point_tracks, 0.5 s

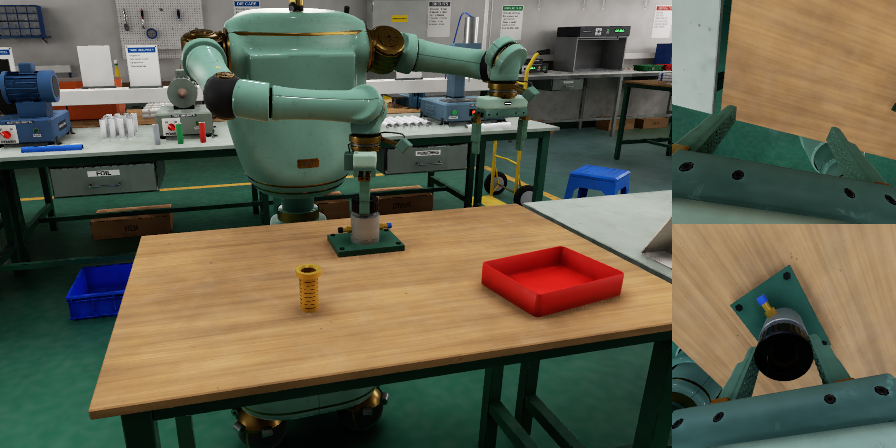R 64 -45 1180, 1 94 33, -8 33 -94, 59. L 392 -186 1299, 1 94 33, -96 10 -26, 110. Base. Camera 1243, -1 -94 -33
0: (364.5, 148.5, 1.141)
1: (364.6, 197.5, 1.217)
2: (363.4, 208.0, 1.143)
10: (501.5, 95.4, 1.260)
11: (473.1, 147.9, 1.282)
12: (520.4, 144.3, 1.317)
base: (0.000, 0.000, 0.000)

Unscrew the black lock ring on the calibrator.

0: (364.4, 148.1, 1.142)
1: (359.3, 198.0, 1.212)
2: (368.9, 206.7, 1.149)
10: (501.5, 95.4, 1.261)
11: (473.1, 147.9, 1.283)
12: (520.4, 144.3, 1.317)
